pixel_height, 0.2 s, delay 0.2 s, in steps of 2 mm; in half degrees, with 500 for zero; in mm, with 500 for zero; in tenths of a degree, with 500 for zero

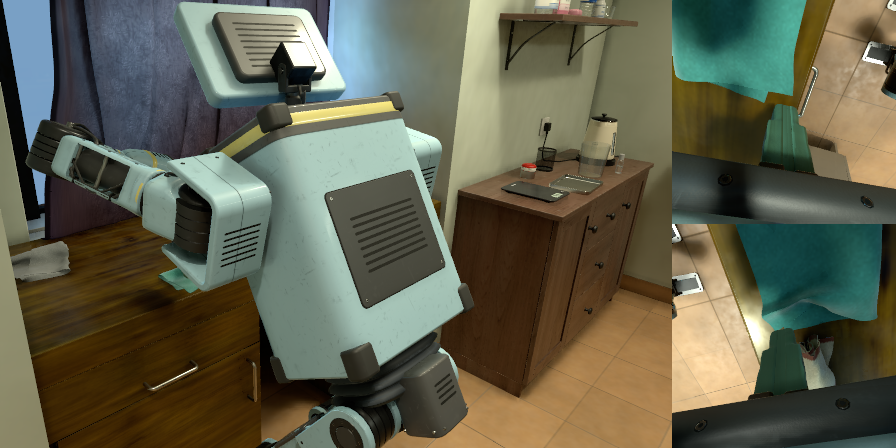R -214 584 1329, -8 99 8, -72 -11 68, 0. L -341 582 1159, -14 99 2, 73 12 -67, 0. Base. Camera 1399, 1 36 93, 100 -4 0

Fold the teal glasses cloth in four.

R249254394491500491500 L189281394492501490500 B500500500
